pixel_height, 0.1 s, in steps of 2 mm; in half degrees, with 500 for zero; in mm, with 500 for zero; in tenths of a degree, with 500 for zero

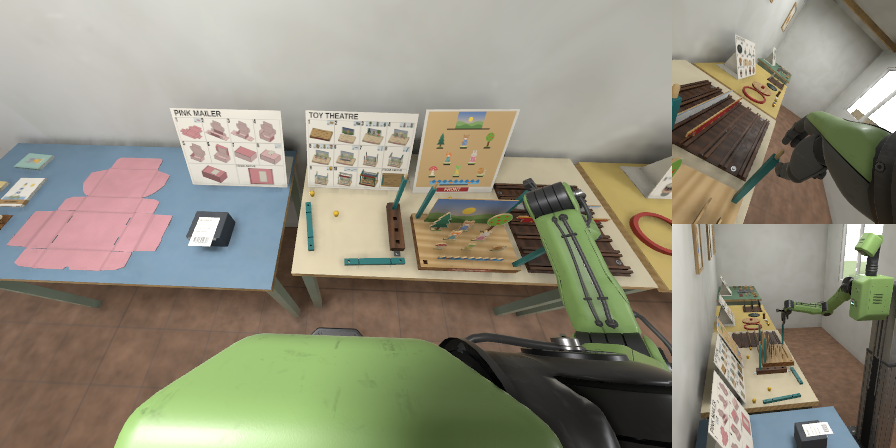R 587 538 269, 23 97 -4, 97 -24 -10, 38, tips 16 43 124, 21 93 126, 4 98 125, -9 33 67. Base. Camera 1568, 0 86 51, 100 0 0

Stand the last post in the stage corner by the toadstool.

R562235527500500500499t500500500i500500500m500501500r500500500 B500500500
